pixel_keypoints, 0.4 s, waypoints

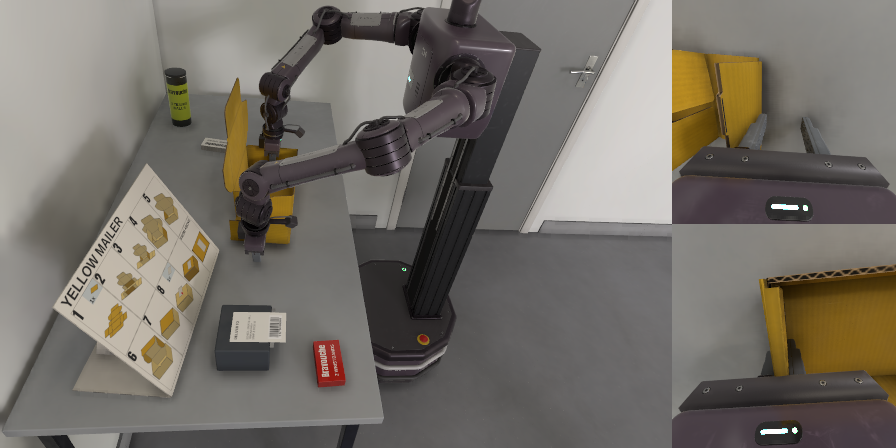R -215 -195 1480, -11 75 65, 1 65 -76, 9. L -209 66 1173, -11 50 86, -2 86 -51, 49. Base. Camera 855, 11 -76 -64

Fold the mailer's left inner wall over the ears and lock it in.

R437371506437415503437420508 L419497486421542499424492494 B500500500
